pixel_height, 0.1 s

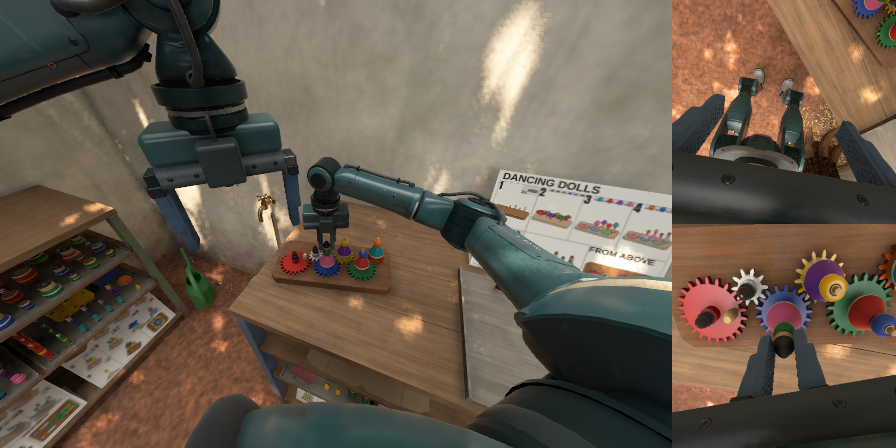R -26 426 447, -1 100 0, 100 1 6, 20. L -112 174 217, 0 100 0, 92 0 39, 110. Base. Camera 551, 0 62 78, 100 0 0

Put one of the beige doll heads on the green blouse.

R326242130500500500493 L245225377
